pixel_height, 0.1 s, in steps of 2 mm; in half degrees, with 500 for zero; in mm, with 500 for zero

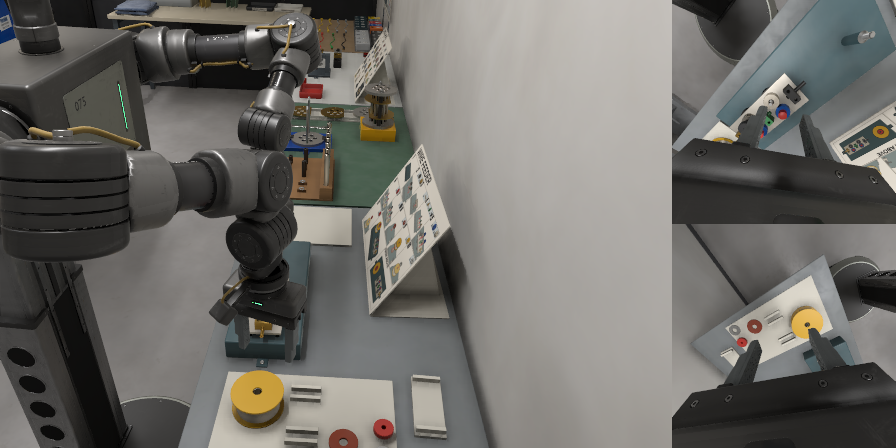R -81 592 563, 0 100 0, -95 0 32, 66. L -125 685 940, 0 100 -1, 84 0 54, 46. Camera 1705, 2 54 84, 100 -4 0

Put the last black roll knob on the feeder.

R266345556500500500500 L270240510501482500500
